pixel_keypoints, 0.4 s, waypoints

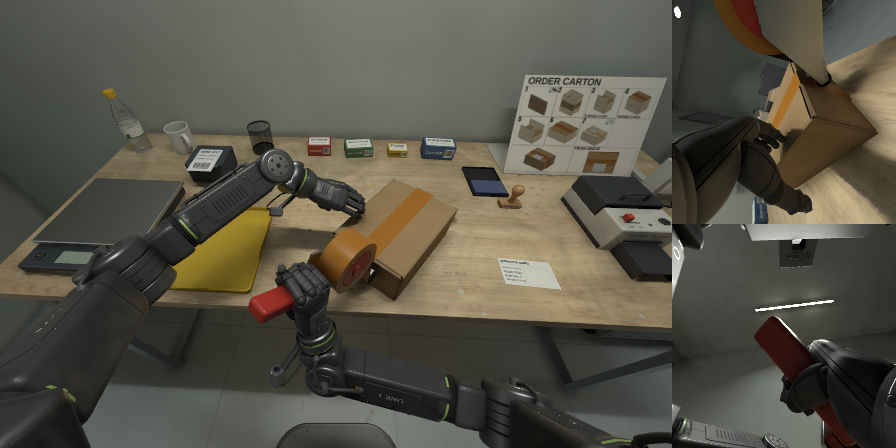R -91 64 395, -61 -77 16, 41 -49 -77, 0, tips 9 45 90, 20 29 69, 3 27 68, -6 20 66, -17 33 84. L 18 -30 644, 35 27 90, -89 -21 41, 72, tips 13 3 104, 18 -82 105, 3 -81 105, -11 -82 103, -23 -83 89. Base. Head 0 49. Camera 1453, 0 -66 -75

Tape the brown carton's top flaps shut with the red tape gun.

R480681527427590512428587508t498522480i500497494m502496499r500499497l501500500 L489455511493478505520487517t500500500i503509502m500501500r500500500l500500500 B500500500 E500500
